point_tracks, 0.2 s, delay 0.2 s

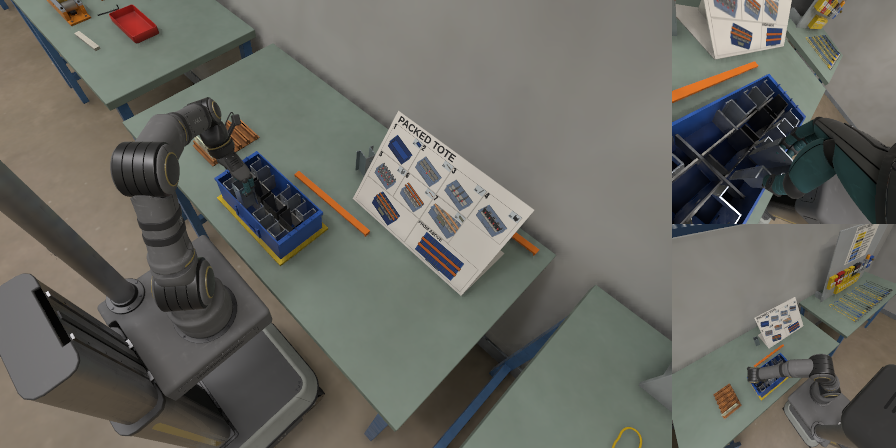R -247 -104 1091, -13 42 90, 67 70 -24, 29, tips 12 16 104, 18 58 105, 3 58 105. Base. Camera 1031, 0 -52 -85
0: (238.1, 158.0, 0.984)
1: (236.1, 177.3, 1.097)
2: (247.6, 190.0, 1.085)
3: (0.012, 0.016, 0.104)
4: (0.018, 0.058, 0.105)
5: (0.003, 0.058, 0.105)
base: (0.000, 0.000, 0.000)

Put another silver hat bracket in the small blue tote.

0: (239.1, 160.9, 0.991)
1: (238.7, 181.6, 1.103)
2: (246.8, 190.5, 1.095)
3: (0.013, 0.035, 0.099)
4: (0.017, 0.046, 0.102)
5: (0.003, 0.051, 0.103)
